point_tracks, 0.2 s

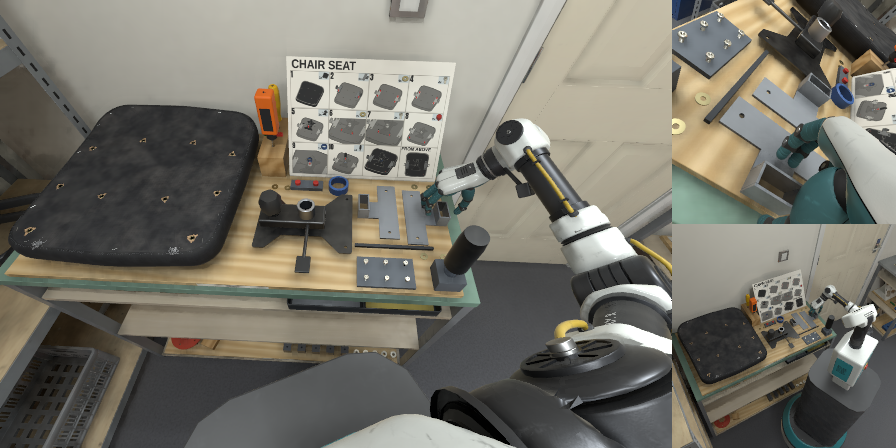R 271 -36 719, -2 59 80, -100 -5 2, 57, tips 15 11 124, 23 83 125, 6 82 125, -10 40 66, -21 39 60. Base. Head -20 50. Camera 602, 2 -59 -80
0: (459.5, 173.9, 0.623)
1: (457.3, 209.5, 0.719)
2: (426.8, 207.9, 0.720)
3: (0.015, 0.011, 0.124)
4: (0.023, 0.083, 0.125)
5: (0.006, 0.082, 0.125)
6: (-0.010, 0.040, 0.066)
7: (-0.021, 0.039, 0.060)
base: (0.000, 0.000, 0.000)
head: (-0.348, 0.873)

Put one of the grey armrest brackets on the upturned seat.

0: (458.3, 175.8, 0.628)
1: (456.4, 210.9, 0.723)
2: (425.9, 209.3, 0.725)
3: (0.015, 0.010, 0.124)
4: (0.023, 0.082, 0.125)
5: (0.006, 0.083, 0.125)
6: (-0.010, 0.040, 0.067)
